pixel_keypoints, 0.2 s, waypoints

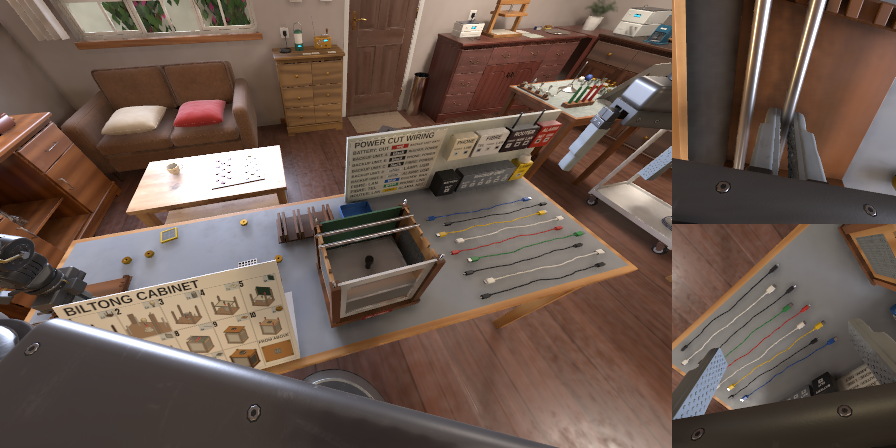R 450 -95 368, 0 64 77, -98 -16 13, 110. L -742 237 677, 0 64 76, -24 -74 63, 9. Base. Head 12 50. Camera 1454, 0 -64 -77

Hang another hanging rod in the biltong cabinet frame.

R857291500 L210586474252608474248617482 B500500500
